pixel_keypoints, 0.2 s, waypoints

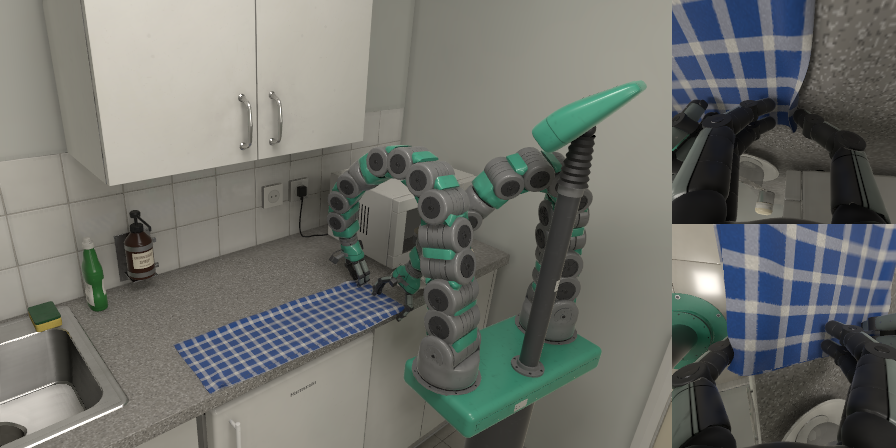R 164 249 1608, -46 73 51, -59 -68 43, 91, tips 0 -57 145, 12 52 146, -12 50 146. L 75 184 1701, 22 87 44, -52 -28 81, 19, tips 0 19 146, 12 -17 147, -12 -17 147. Camera 870, 5 -91 -40

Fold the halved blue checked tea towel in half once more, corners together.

R572577497562633498542596496t500504500i500495500m500494500 L514536501519580497525584501t500494500i500505500m500505500
